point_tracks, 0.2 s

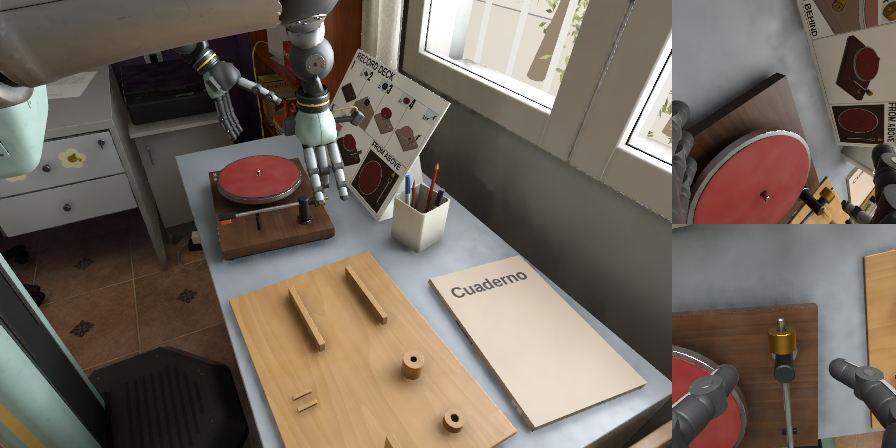R -40 -100 835, 1 78 63, 33 59 -74, 66, tips 0 -43 145, 23 102 129, 0 41 146, -23 101 131. L -208 -274 1027, 61 67 42, 78 -42 -47, 126, tips 0 75 145, 23 -74 147, 0 -74 147, -23 -74 147. Base. Camera 592, 0 -78 -63
0: (313.0, 119.6, 0.760)
1: (309.7, 164.4, 0.867)
2: (321.8, 185.3, 0.803)
3: (0.000, -0.043, 0.145)
4: (0.023, 0.102, 0.129)
5: (0.000, 0.041, 0.146)
6: (-0.023, 0.101, 0.131)
10: (218.0, 75.6, 0.976)
11: (273.2, 98.5, 0.993)
12: (233.6, 129.8, 1.061)
13: (0.000, 0.075, 0.145)
14: (0.023, -0.074, 0.147)
15: (0.000, -0.074, 0.147)
16: (-0.023, -0.074, 0.147)
base: (0.000, 0.000, 0.000)

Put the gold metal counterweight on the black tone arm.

0: (312.4, 119.8, 0.748)
1: (308.4, 164.0, 0.859)
2: (322.2, 188.0, 0.787)
3: (0.000, -0.049, 0.145)
5: (0.000, 0.048, 0.146)
6: (-0.023, 0.103, 0.129)
10: (216.1, 74.1, 0.976)
11: (271.4, 97.1, 0.992)
12: (231.9, 128.4, 1.061)
16: (-0.023, -0.073, 0.147)
